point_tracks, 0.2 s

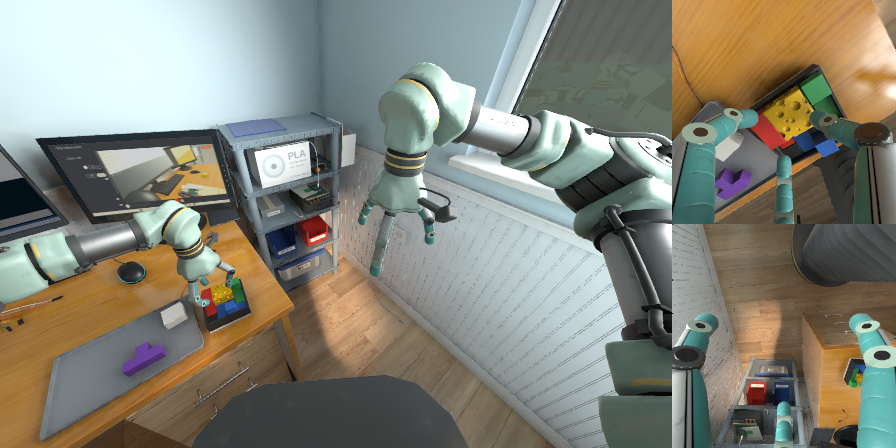R 104 32 441, 0 79 61, -100 4 -5, 142, tips 0 -82 147, 71 41 147, -71 41 147. L -346 181 629, 0 78 62, 90 -27 34, 63, tips 0 39 147, 35 -20 147, -35 -20 147. Base. Camera 612, 0 -79 -62
0: (398.6, 184.6, 0.367)
1: (428.1, 237.4, 0.445)
2: (346.9, 240.8, 0.437)
3: (0.000, -0.082, 0.147)
4: (0.071, 0.041, 0.147)
5: (-0.071, 0.041, 0.147)
10: (195.4, 258.3, 0.554)
11: (227.6, 282.2, 0.643)
12: (195.3, 293.1, 0.615)
13: (0.000, 0.039, 0.147)
14: (0.035, -0.020, 0.147)
15: (-0.035, -0.020, 0.147)
base: (0.000, 0.000, 0.000)

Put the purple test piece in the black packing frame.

0: (398.6, 184.6, 0.367)
1: (428.1, 237.5, 0.445)
2: (346.8, 240.9, 0.436)
10: (170.4, 269.5, 0.516)
11: (207.8, 297.8, 0.595)
12: (174.5, 300.6, 0.588)
14: (0.034, -0.019, 0.147)
